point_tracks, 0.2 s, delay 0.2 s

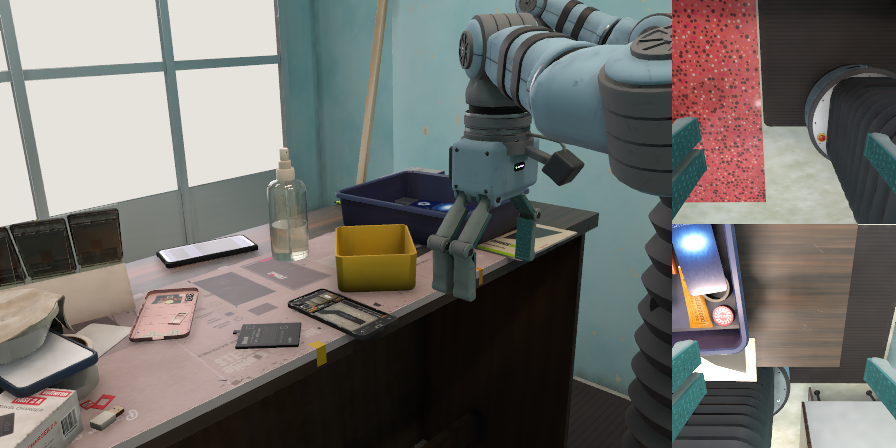R 385 -193 1189, 4 96 29, 73 -23 65, 120. L 164 55 634, 4 96 29, 73 -23 65, 120. Camera 1120, -4 -96 -29
0: (532.7, 63.0, 1.154)
1: (510.2, 130.1, 1.144)
2: (547.1, 121.4, 1.234)
10: (494.8, 162.8, 0.599)
11: (525.2, 257.3, 0.679)
12: (450.3, 294.9, 0.588)

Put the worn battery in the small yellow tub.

0: (532.4, 66.3, 1.156)
1: (509.9, 133.4, 1.145)
2: (546.8, 124.5, 1.236)
10: (494.3, 168.9, 0.600)
11: (524.7, 262.4, 0.681)
12: (449.9, 300.7, 0.590)
